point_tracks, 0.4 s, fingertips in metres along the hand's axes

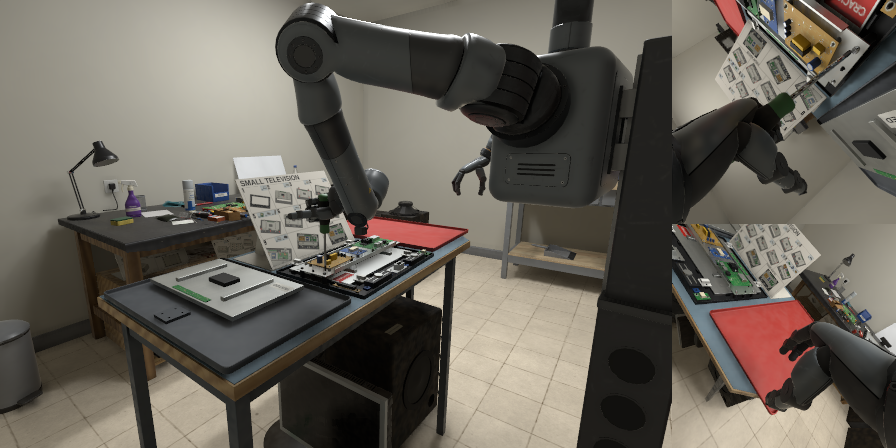R 508 -123 1380, 1 98 21, -98 -4 22, 63, tips 16 7 123, 27 86 125, 6 86 125, -16 86 121. L -97 -18 931, -97 21 8, -9 -4 -99, 31, tips 17 6 124, 24 -40 68, 6 -42 67, -13 -36 59. Base. Camera 370, -1 -98 -22
0: (470.6, 158.6, 1.355)
1: (479.9, 190.8, 1.371)
2: (457.1, 190.4, 1.389)
3 thumb: (0.016, 0.007, 0.123)
4 index: (0.027, 0.086, 0.125)
5 middle: (0.006, 0.086, 0.125)
6 ring: (-0.016, 0.086, 0.121)
10: (342.7, 206.0, 0.921)
11: (295.0, 215.6, 0.906)
12: (299.0, 216.7, 0.956)
13 thumb: (0.017, 0.006, 0.124)
14 index: (0.024, -0.040, 0.068)
15 middle: (0.006, -0.042, 0.067)
16 ring: (-0.013, -0.036, 0.059)
base: (0.000, 0.000, 0.000)

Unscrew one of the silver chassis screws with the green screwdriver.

0: (470.6, 158.4, 1.354)
1: (479.9, 190.6, 1.371)
2: (457.1, 190.3, 1.388)
3 thumb: (0.017, 0.008, 0.123)
4 index: (0.027, 0.085, 0.125)
5 middle: (0.006, 0.087, 0.125)
10: (342.5, 206.2, 0.911)
11: (294.7, 214.4, 0.917)
12: (301.7, 215.5, 0.966)
14 index: (0.024, -0.041, 0.066)
15 middle: (0.006, -0.040, 0.064)
16 ring: (-0.013, -0.039, 0.060)
